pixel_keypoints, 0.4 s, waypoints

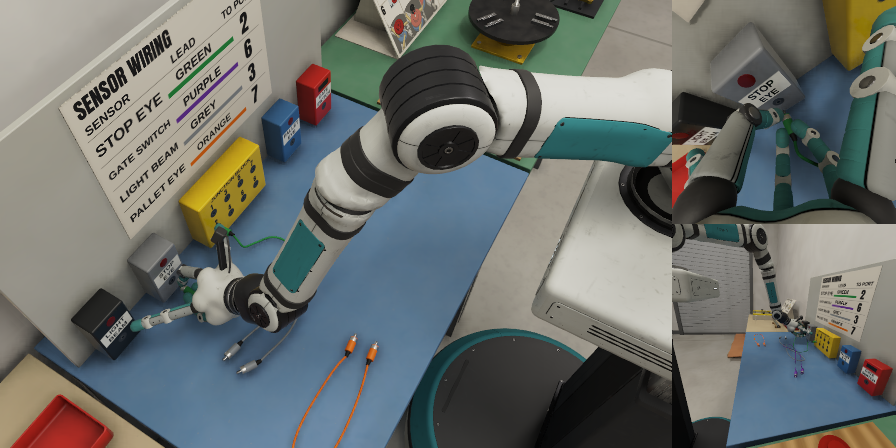R -262 114 1022, -70 -1 71, 50 71 50, 16, tips 0 -14 147, 112 -37 130, 11 13 148, -11 12 148, -112 -36 130. Base. Camera 958, -1 -58 -82

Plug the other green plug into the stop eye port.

R392603500350588504358599496t500500500i500500500m480494491r520495492l500500500 B500500500
